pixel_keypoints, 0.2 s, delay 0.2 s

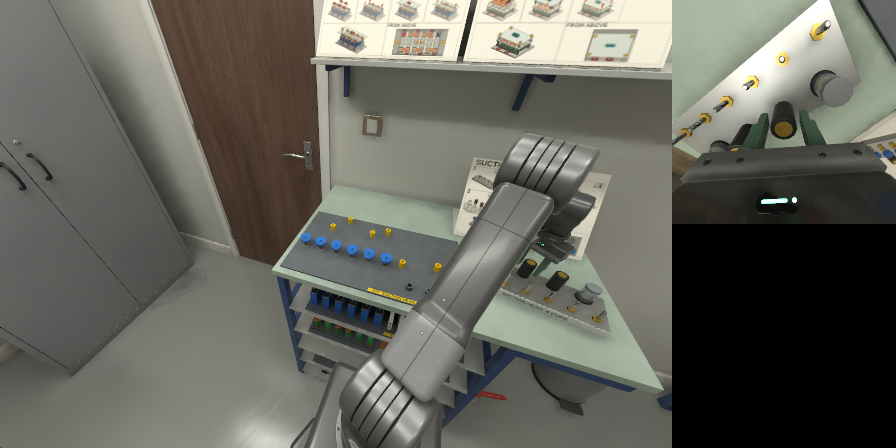R 591 130 762, 0 78 63, -45 -56 70, 44. Base. Camera 1533, 0 -78 -63

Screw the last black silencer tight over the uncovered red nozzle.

R710518500697569510683554491
